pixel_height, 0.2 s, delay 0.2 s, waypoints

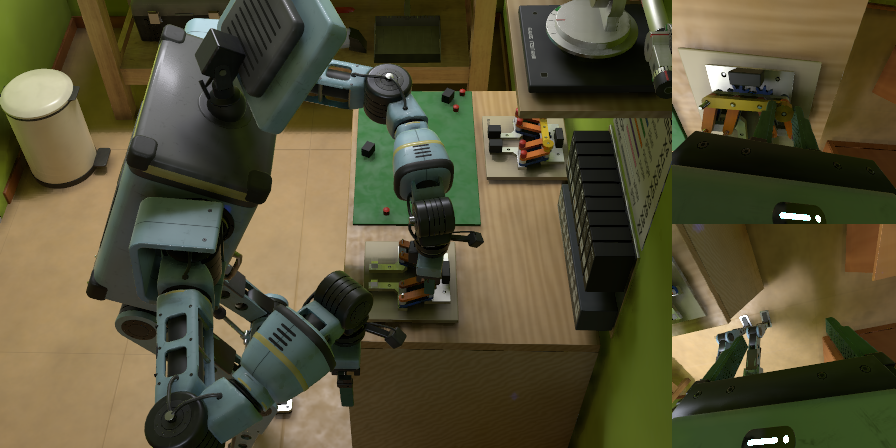R -45 1341 803, 0 100 0, -5 0 -100, 110. L 119 1489 1091, 0 100 0, -19 0 -98, 23. Base. Camera 1563, -4 76 64, 100 5 0

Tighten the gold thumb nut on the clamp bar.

R348368221 L429282073500601500477 B500500500
